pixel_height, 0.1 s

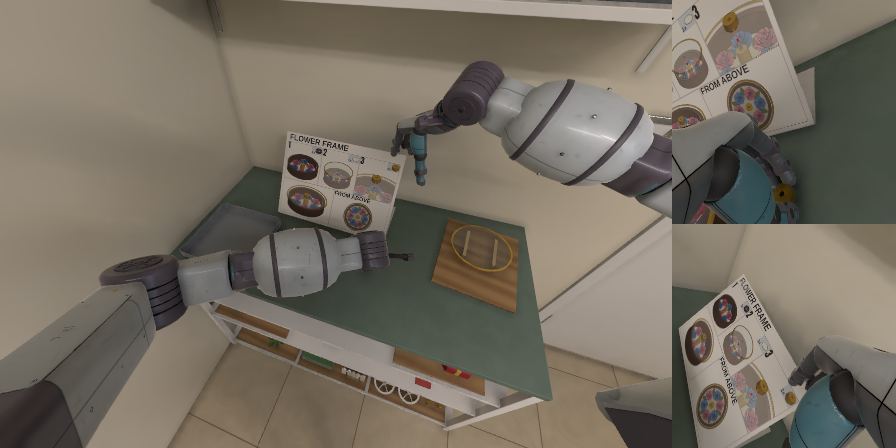R 191 420 605, 0 100 0, -35 0 94, 83, tips 21 -14 152, 22 125 154, 8 54 93. L 90 713 485, 0 100 0, 7 0 -100, 18, tips 21 -40 152, 34 -77 154, 9 -80 154. Base. Head -9 48. Camera 733, 0 74 67, 100 0 0

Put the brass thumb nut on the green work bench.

Rt500500500i500504498m500500500 L363261020500500500501t500501500i500500500m500499500
